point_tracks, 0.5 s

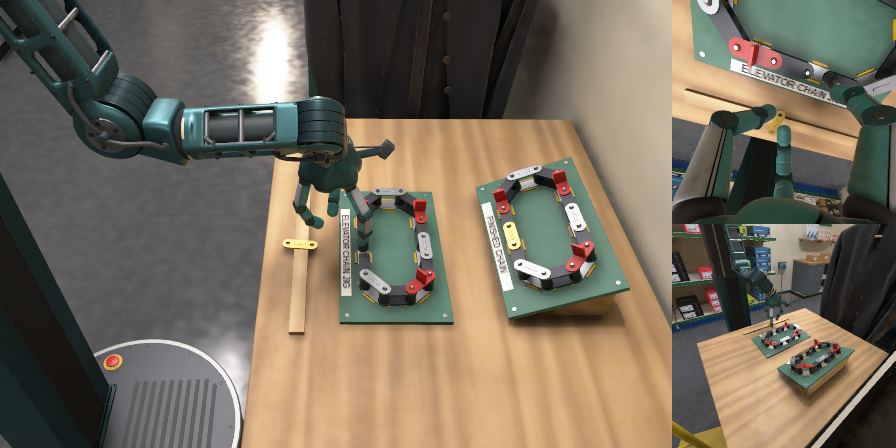R -10 -10 972, -1 70 71, -20 70 -69, 54, tips 0 -19 152, 58 33 153, -17 10 152. Base. Camera 752, 1 -71 -70
0: (329.2, 159.8, 0.887)
1: (333.6, 201.8, 0.998)
2: (324.5, 232.7, 0.947)
3: (0.000, -0.019, 0.152)
4: (0.058, 0.033, 0.153)
5: (-0.017, 0.010, 0.152)
base: (0.000, 0.000, 0.000)

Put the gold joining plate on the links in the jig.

0: (297.3, 159.4, 0.888)
1: (299.5, 201.1, 0.999)
2: (300.5, 232.8, 0.947)
3: (0.000, -0.020, 0.152)
